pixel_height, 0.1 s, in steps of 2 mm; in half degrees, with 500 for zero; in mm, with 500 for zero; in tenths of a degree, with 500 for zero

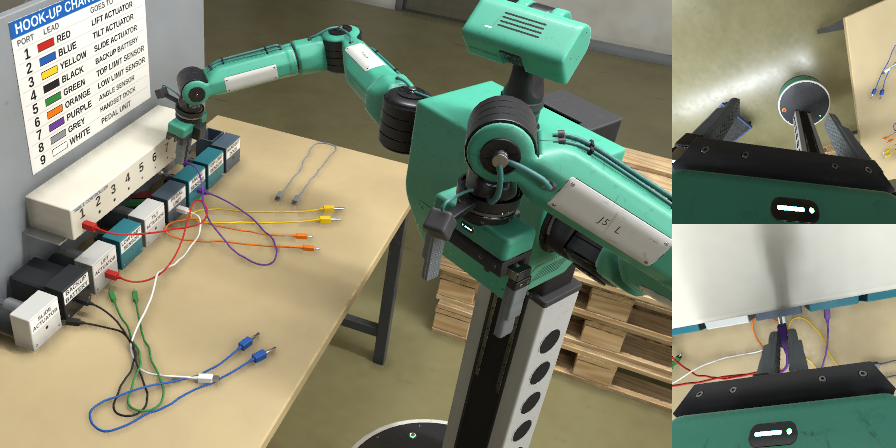R -312 983 1717, -17 98 7, 37 0 93, 11. L 197 564 706, 0 100 0, -60 0 80, 110. Base. Camera 1968, 4 56 83, 100 -8 0

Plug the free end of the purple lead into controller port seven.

R179156492499500500489 L465295702500500500500 B500500500
